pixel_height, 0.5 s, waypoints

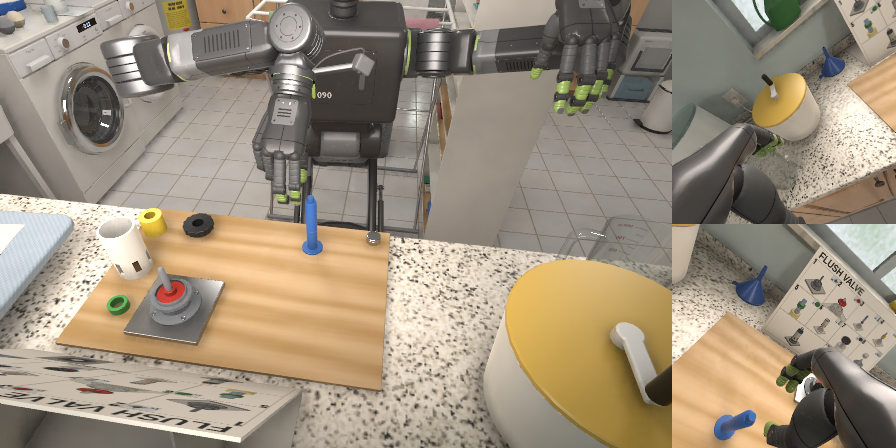R -58 385 499, 1 100 -1, -21 0 -98, 43, tips 15 18 124, 24 76 125, 6 76 125, -10 40 66, -21 39 60. L 327 249 572, 0 100 0, 3 0 100, 96, tips 15 12 123, 21 -106 124, 4 -106 125, -13 -107 122, -28 -104 102. Camera 555, 1 68 73, 100 -1 0

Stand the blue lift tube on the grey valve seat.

R311182164501500501501t500500500i500501500m500500500r500500500l500500500 L548087306500500500500
